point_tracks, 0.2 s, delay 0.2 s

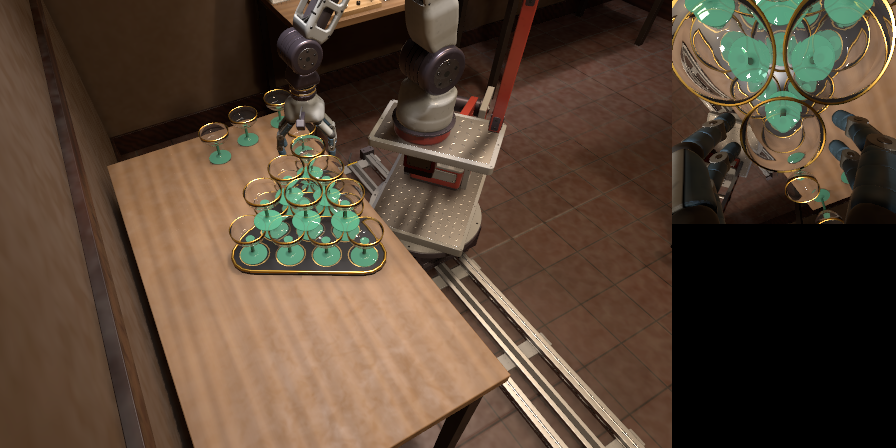R -70 -191 1149, 2 67 75, -100 0 3, 103, tips 18 -60 147, 18 59 147, -18 60 147, -18 -59 147. Base. Camera 927, -2 -67 -75
0: (303.2, 104.3, 1.059)
1: (331.4, 145.8, 1.147)
2: (281.9, 145.8, 1.151)
3: (0.018, -0.060, 0.147)
4: (0.018, 0.059, 0.147)
5: (-0.018, 0.060, 0.147)
6: (-0.018, -0.059, 0.147)
base: (0.000, 0.000, 0.000)

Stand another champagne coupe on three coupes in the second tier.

0: (302.1, 94.2, 1.041)
1: (331.1, 137.1, 1.128)
2: (280.4, 137.2, 1.132)
4: (0.018, 0.060, 0.147)
6: (-0.018, -0.060, 0.147)
